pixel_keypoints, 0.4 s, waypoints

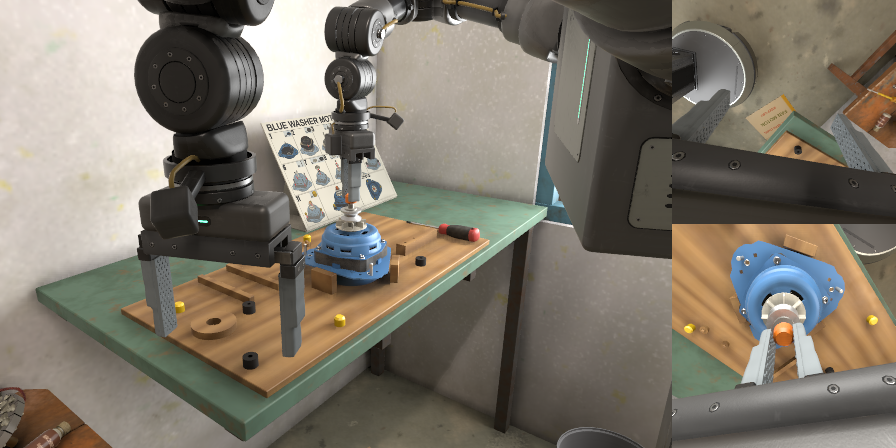R 28 -58 949, 1 95 32, 36 29 -89, 21. L -95 91 436, 1 95 32, -96 -8 27, 110. Base. Camera 430, -1 -95 -32

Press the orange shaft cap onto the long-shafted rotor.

R514363502512457493516461513 L378457498325640499460672500 B500500500
